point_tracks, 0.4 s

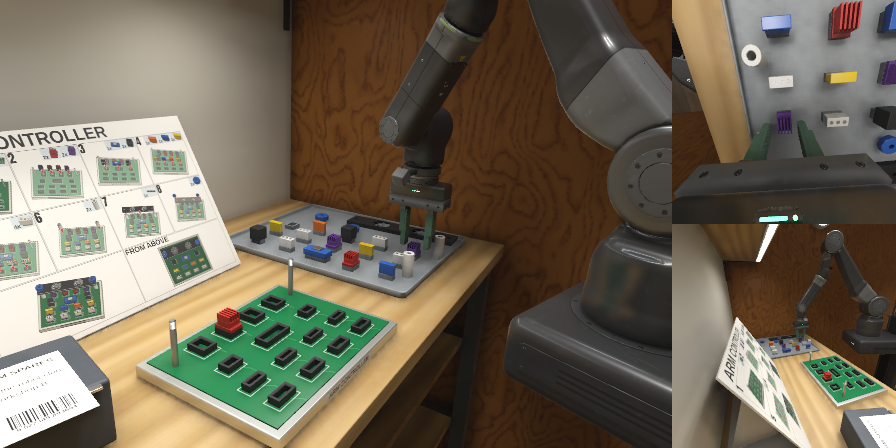R 159 33 973, -4 95 31, -86 -19 47, 38. Base. Camera 375, 4 -95 -32
0: (420.5, 180.7, 0.935)
1: (428.5, 242.4, 0.959)
2: (401.3, 236.3, 0.986)
base: (0.000, 0.000, 0.000)

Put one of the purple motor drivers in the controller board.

0: (419.5, 187.9, 0.939)
1: (427.5, 249.2, 0.963)
2: (400.4, 243.0, 0.991)
